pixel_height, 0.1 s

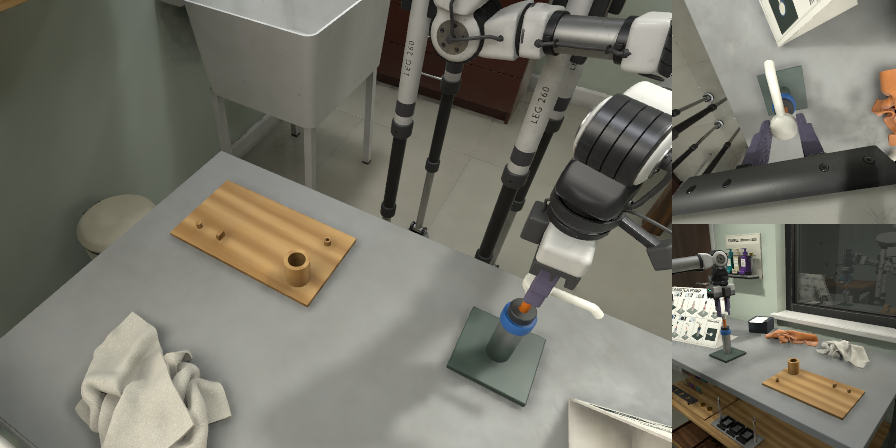R 258 479 328, 0 100 0, -49 0 -87, 34. Base. Camera 678, 1 75 66, 100 -1 0

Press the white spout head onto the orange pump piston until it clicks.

R537286195500500500466 B500500500
